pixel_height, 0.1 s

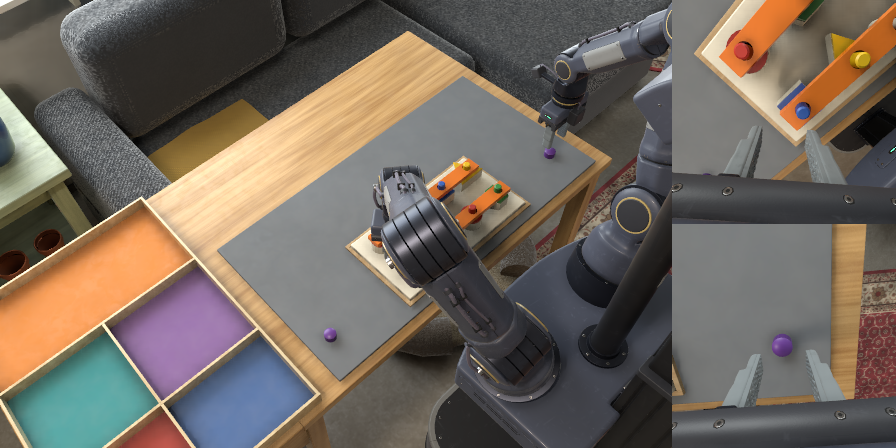R 432 1164 1068, 0 100 0, 75 0 66, 44. L 51 1120 729, 1 100 1, 99 0 -15, 44. Base. Camera 1233, -6 81 59, 100 7 0

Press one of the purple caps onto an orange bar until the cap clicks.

R554136070 L389262113499480501500 B500500500
